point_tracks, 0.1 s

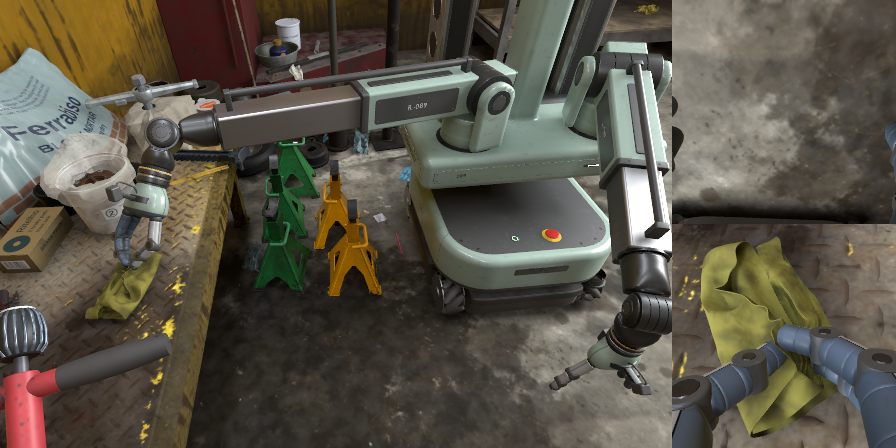R -383 70 753, -22 97 -5, -90 -19 38, 5, tips 0 -7 144, 12 4 143, -12 26 149. L 533 328 834, 4 73 68, -100 8 -3, 126, tips 0 75 145, 12 -74 147, -12 -74 147. Camera 1024, -4 -73 -68
0: (147.4, 198.2, 0.760)
1: (136.3, 261.6, 0.748)
2: (126.9, 258.6, 0.758)
3: (0.000, -0.007, 0.144)
4: (0.012, 0.004, 0.143)
5: (-0.012, 0.026, 0.149)
10: (615.6, 350.5, 0.753)
11: (556.2, 383.5, 0.832)
12: (624.8, 376.9, 0.836)
13: (0.000, 0.075, 0.145)
14: (0.012, -0.074, 0.147)
15: (-0.012, -0.074, 0.147)

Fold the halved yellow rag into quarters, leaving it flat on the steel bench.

0: (148.2, 198.3, 0.761)
1: (134.4, 260.8, 0.753)
2: (126.7, 258.0, 0.761)
3: (0.000, -0.004, 0.143)
4: (0.012, 0.001, 0.142)
5: (-0.012, 0.021, 0.149)
10: (615.6, 350.5, 0.753)
11: (556.2, 383.5, 0.832)
12: (624.8, 377.0, 0.836)
